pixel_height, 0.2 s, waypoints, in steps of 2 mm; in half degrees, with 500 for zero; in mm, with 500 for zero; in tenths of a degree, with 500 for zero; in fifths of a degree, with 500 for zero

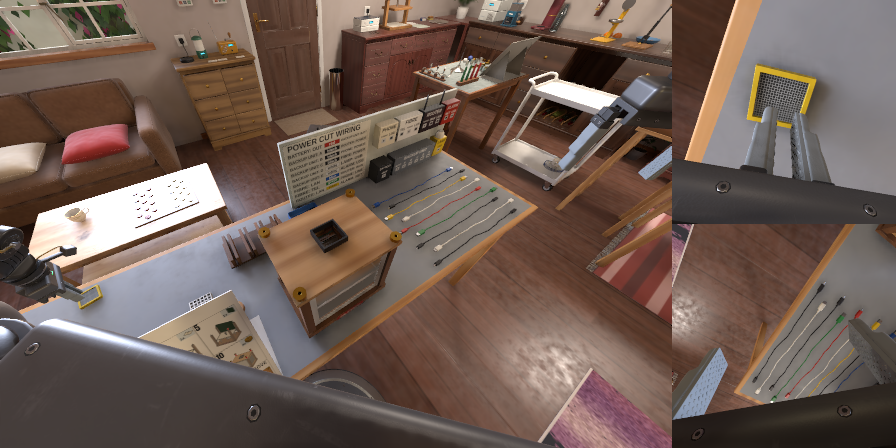R 449 221 309, 0 100 0, -98 0 21, 110. L -777 651 267, 0 100 0, 72 -1 -70, 14. Base. Head 12 50. Camera 1453, 0 77 64, 100 0 0

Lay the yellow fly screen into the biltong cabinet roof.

R609165616 L081293395501501501500 B500500500
